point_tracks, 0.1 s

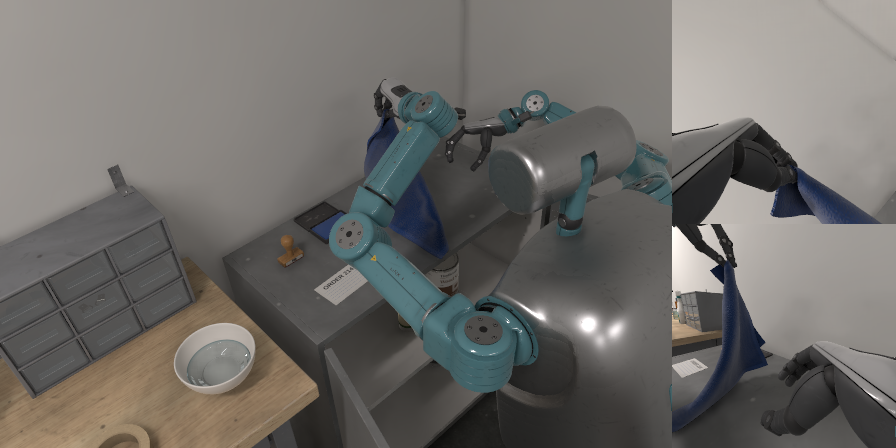R 323 -160 1485, -40 91 8, -85 -40 34, 48, tips 15 15 124, 21 78 126, 4 79 125. L 110 -252 1301, -23 27 94, 43 89 -15, 0, tips 15 -39 125, 22 -50 126, 4 -47 125. Camera 1735, -12 -78 -61
0: (481.3, 116.9, 1.476)
1: (474.0, 165.4, 1.473)
2: (449.3, 155.6, 1.496)
3: (0.015, 0.015, 0.124)
4: (0.021, 0.078, 0.126)
5: (0.004, 0.079, 0.125)
10: (402.3, 83.7, 1.189)
11: (386.2, 114.1, 1.300)
12: (382.2, 106.3, 1.303)
13: (0.015, -0.039, 0.125)
14: (0.022, -0.050, 0.126)
15: (0.004, -0.047, 0.125)

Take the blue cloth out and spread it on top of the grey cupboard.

0: (481.9, 117.4, 1.479)
1: (473.7, 165.6, 1.475)
2: (449.1, 155.4, 1.499)
3: (0.015, 0.014, 0.125)
10: (400.9, 78.0, 1.189)
11: (384.3, 108.5, 1.300)
12: (380.4, 100.8, 1.303)
13: (0.021, -0.081, 0.100)
14: (0.017, -0.020, 0.109)
15: (0.005, -0.034, 0.117)
